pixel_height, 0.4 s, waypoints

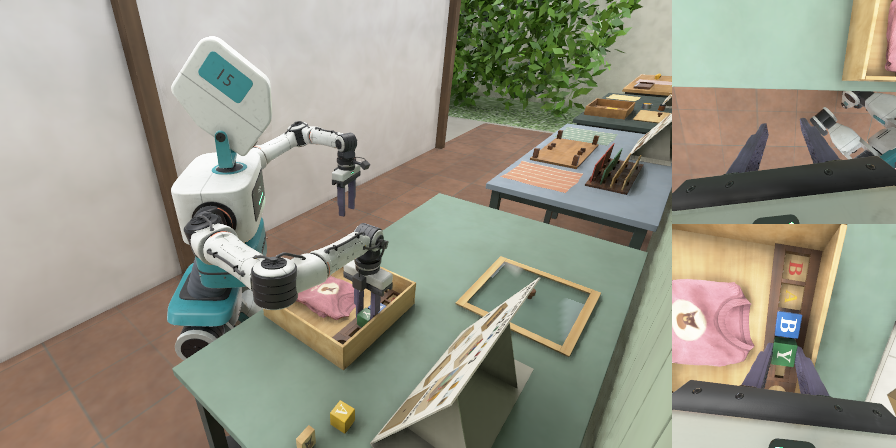R 67 755 831, 0 100 1, 75 1 -67, 39. L 24 665 1323, 0 100 0, -53 -1 -85, 60. Base. Camera 801, -1 48 88, 100 3 0

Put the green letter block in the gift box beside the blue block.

R366316043500500500461 L346208136500501500500 B500500500
